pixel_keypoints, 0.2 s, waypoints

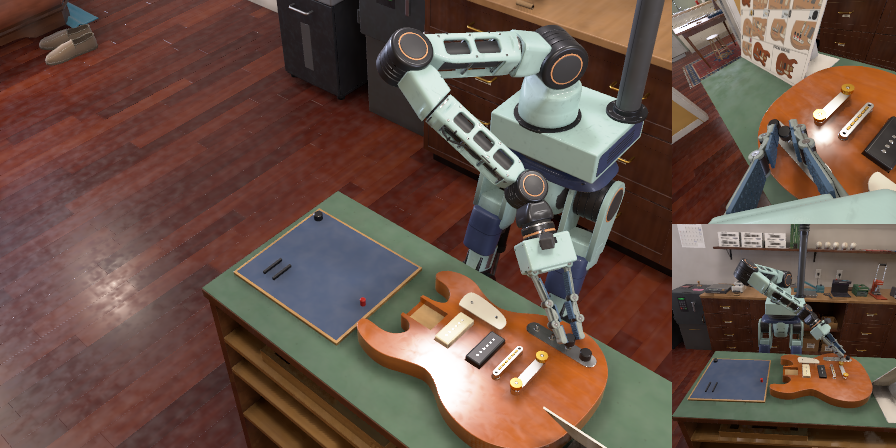R 438 201 1478, 24 95 -17, -97 22 -14, 21. Base. Camera 2097, -7 -74 -67

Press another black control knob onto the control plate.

R711570504736658503721664504 B500500500
